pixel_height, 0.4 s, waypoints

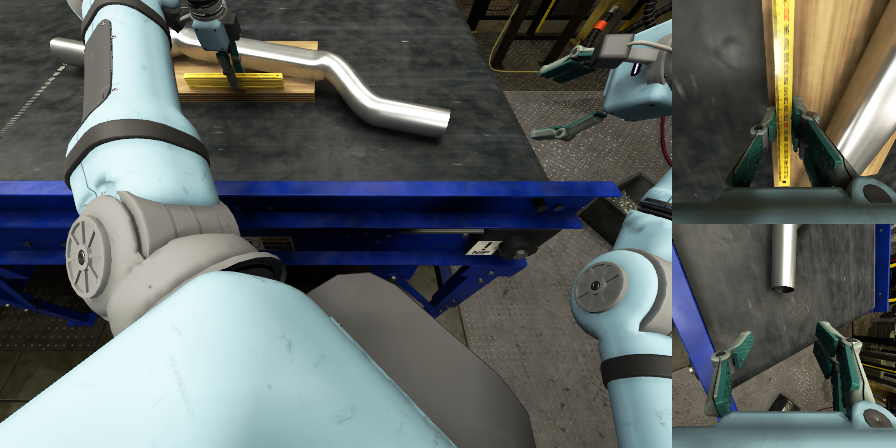R 322 259 369, -18 75 64, 20 -61 77, 78. L -243 381 643, 0 99 17, 0 -17 99, 16. Camera 435, 0 85 52, 100 0 0

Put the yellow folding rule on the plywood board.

R550103176 L233077054501500500520
